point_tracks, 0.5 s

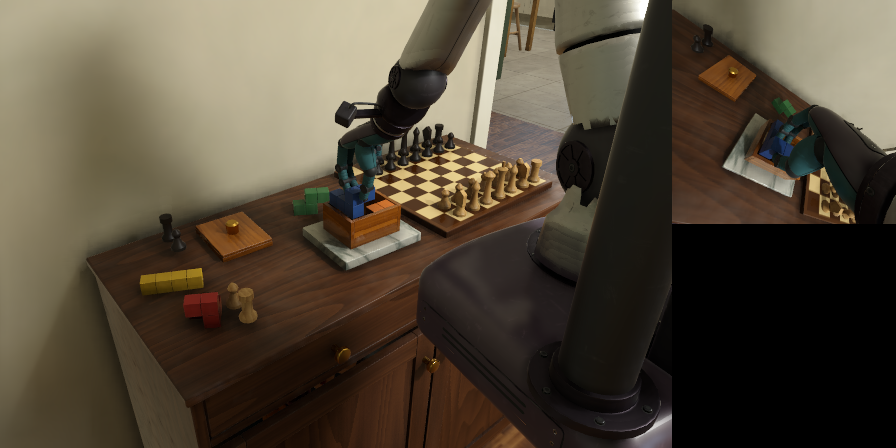R 36 -59 920, 0 87 49, -55 -41 73, 19, tips 15 29 124, 24 62 125, 7 63 125, -10 43 56, -22 42 51. Base. Camera 537, -1 -86 -51
0: (358.1, 120.0, 0.861)
1: (363.0, 192.5, 0.906)
2: (349.7, 184.2, 0.934)
3: (0.015, 0.029, 0.124)
4: (0.024, 0.062, 0.125)
5: (0.007, 0.063, 0.125)
6: (-0.010, 0.043, 0.056)
7: (-0.022, 0.042, 0.051)
base: (0.000, 0.000, 0.000)

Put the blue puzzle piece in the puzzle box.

0: (357.7, 122.6, 0.863)
1: (360.0, 193.3, 0.913)
2: (351.8, 188.1, 0.931)
3: (0.017, 0.042, 0.121)
4: (0.022, 0.055, 0.123)
5: (0.006, 0.057, 0.122)
6: (-0.011, 0.043, 0.055)
7: (-0.021, 0.042, 0.051)
